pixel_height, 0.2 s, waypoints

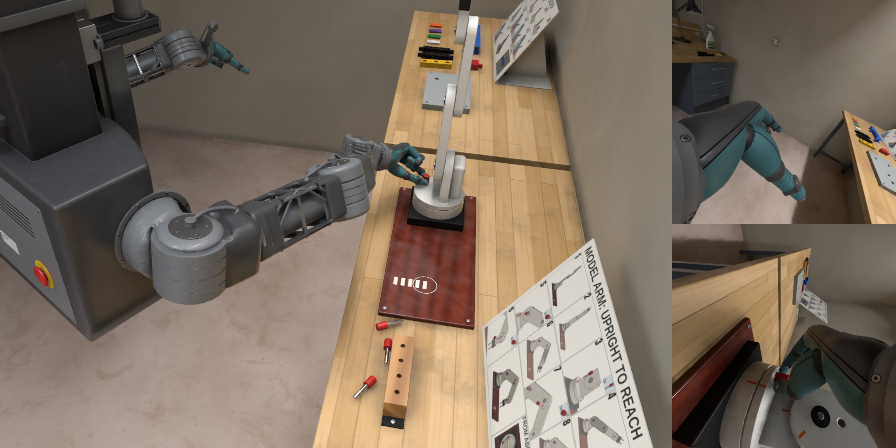R 245 889 1300, 84 52 -15, 18 -1 98, 5, tips 15 32 124, 16 59 125, 7 44 66, -10 42 59. L -236 713 1551, 70 59 39, 49 0 -87, 64, tips 15 7 124, 15 -100 125, 6 -43 74, -10 -40 66. Base. Camera 978, 2 63 78, 100 -3 0

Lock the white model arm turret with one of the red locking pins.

R422177088500501500506t500495500i499505500m500500501r500500501 L223060265500500500500t500500500i500500500m500500500r500500500 B500500500
